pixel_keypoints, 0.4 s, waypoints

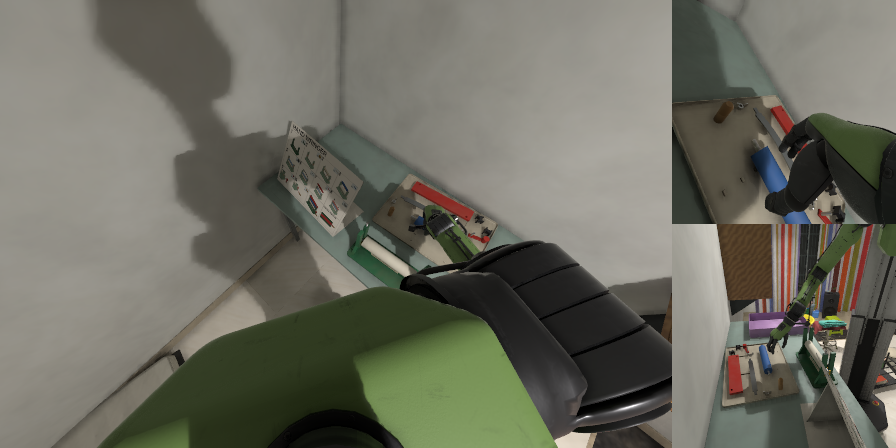R 353 1 874, 17 44 88, 22 -89 40, 58, tips 15 10 125, 24 83 126, 6 84 125, -10 40 66. Base. Camera 913, 0 -44 -90

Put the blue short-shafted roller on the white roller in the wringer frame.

R600480524585513527591489523t500500500i500500500m499500500r500501499 B500500500
